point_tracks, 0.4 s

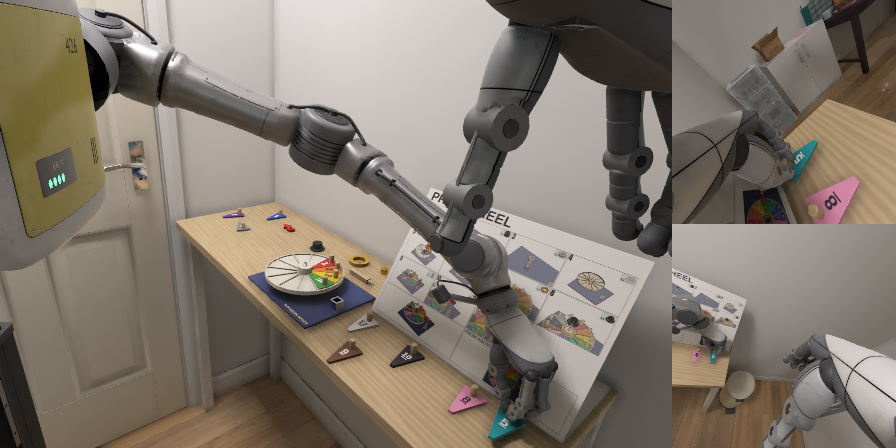R 119 1 230, -5 92 38, 99 -1 17, 104, tips 9 -10 133, 25 112 135, 7 113 135, -11 113 131. L 271 283 635, -1 95 30, -46 -28 85, 2, tips 17 -43 134, 26 -61 135, 7 -60 135, -11 -44 64. Base. Camera 519, 5 -93 -38
0: (614.1, -21.6, 0.184)
1: (443.5, 225.6, 0.219)
2: (642.2, 223.4, 0.240)
3: (0.009, -0.010, 0.133)
4: (0.025, 0.112, 0.135)
5: (0.007, 0.113, 0.135)
6: (-0.011, 0.113, 0.131)
10: (521.5, 338.3, 0.599)
11: (504.2, 400.8, 0.644)
12: (515.6, 410.0, 0.626)
13: (0.017, -0.043, 0.134)
14: (0.026, -0.061, 0.135)
15: (0.007, -0.060, 0.135)
16: (-0.011, -0.044, 0.064)
base: (0.000, 0.000, 0.000)

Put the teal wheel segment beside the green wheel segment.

0: (613.0, -21.9, 0.185)
1: (443.0, 225.1, 0.219)
2: (641.6, 222.9, 0.240)
10: (510.1, 285.8, 0.593)
11: (493.8, 352.9, 0.638)
12: (503.2, 360.4, 0.620)
13: (0.017, -0.053, 0.131)
14: (0.025, -0.054, 0.133)
15: (0.006, -0.055, 0.132)
16: (-0.011, -0.045, 0.061)
